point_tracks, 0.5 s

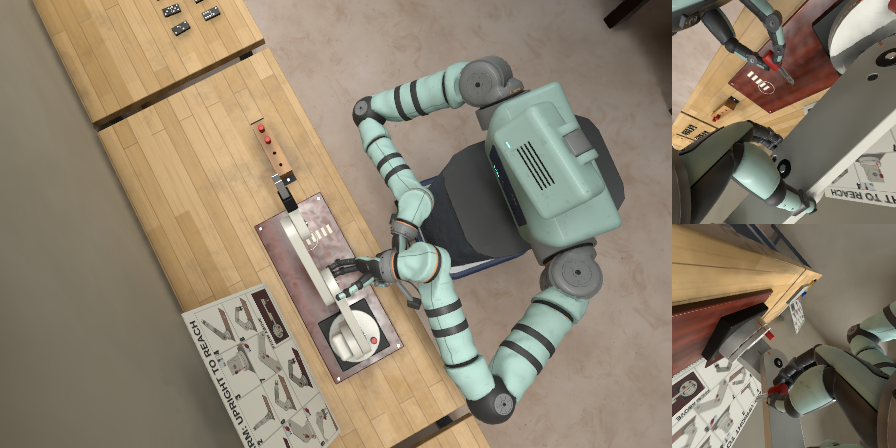R 80 121 1106, -88 47 -5, 47 87 -14, 9, tips 13 28 104, 18 50 105, 3 50 104. L -3 127 994, -88 47 -7, 30 44 -85, 66, tips 13 2 105, 18 -77 105, 4 -77 105. Base. Camera 2055, 0 -14 -99
0: (414.2, 250.7, 1.113)
1: (366.3, 269.2, 1.108)
2: (372.3, 280.4, 1.104)
3: (0.013, 0.028, 0.104)
4: (0.018, 0.050, 0.105)
5: (0.003, 0.050, 0.104)
10: (383.6, 256.6, 1.003)
11: (339.9, 295.3, 0.958)
12: (327.8, 273.0, 1.031)
13: (0.013, 0.002, 0.105)
14: (0.018, -0.077, 0.105)
15: (0.004, -0.077, 0.105)
base: (0.000, 0.000, 0.000)

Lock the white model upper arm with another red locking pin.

0: (426.5, 274.1, 1.093)
1: (379.1, 295.4, 1.086)
2: (383.3, 303.2, 1.084)
3: (0.014, 0.035, 0.102)
4: (0.018, 0.045, 0.103)
5: (0.004, 0.049, 0.104)
10: (383.6, 256.5, 1.002)
11: (338.7, 293.1, 0.964)
12: (328.8, 274.8, 1.024)
13: (0.011, -0.034, 0.102)
14: (0.017, -0.053, 0.104)
15: (0.003, -0.064, 0.103)
